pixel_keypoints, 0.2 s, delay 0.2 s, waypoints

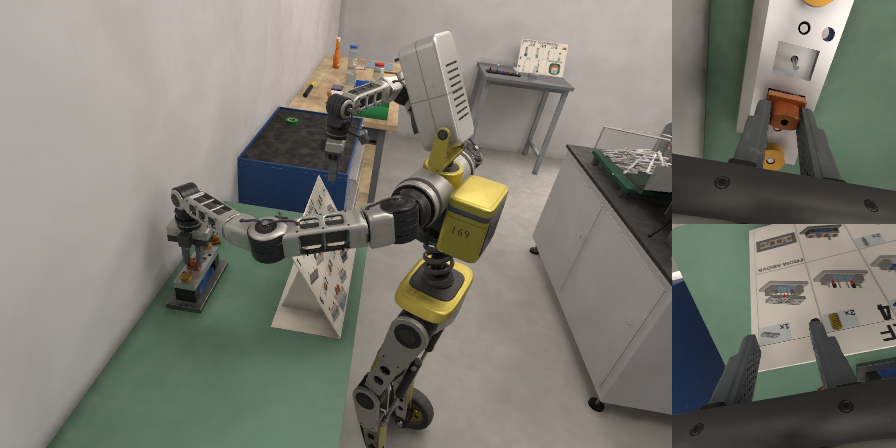R -9 -154 1338, -9 83 55, -14 53 -83, 44. L -400 102 1233, -9 83 55, 99 15 -6, 24. Base. Camera 910, 9 -83 -55

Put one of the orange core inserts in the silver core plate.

R500368500498417500495430500 L354503503361557504354555503 B500500500
